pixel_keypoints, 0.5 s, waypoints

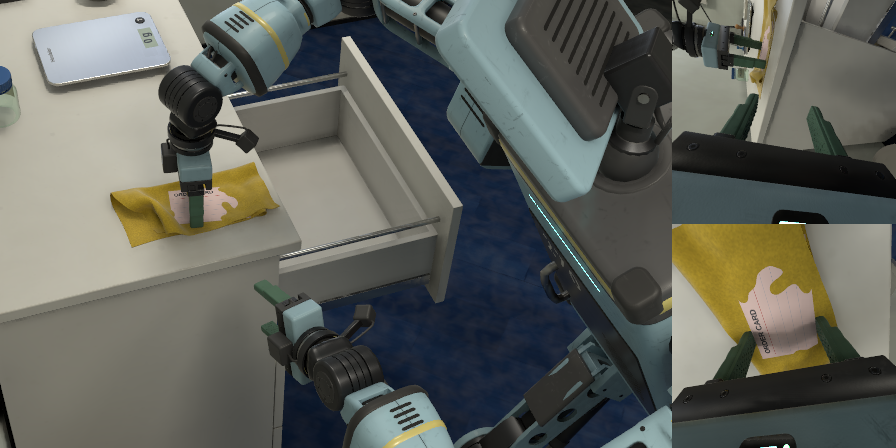R -223 -36 1750, -7 70 71, 21 70 -68, 75. L -98 121 1597, -55 -37 75, 11 86 50, 61. Camera 2064, 6 -70 -71

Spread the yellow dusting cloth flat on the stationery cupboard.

R370428471367483472374546473 L475681500
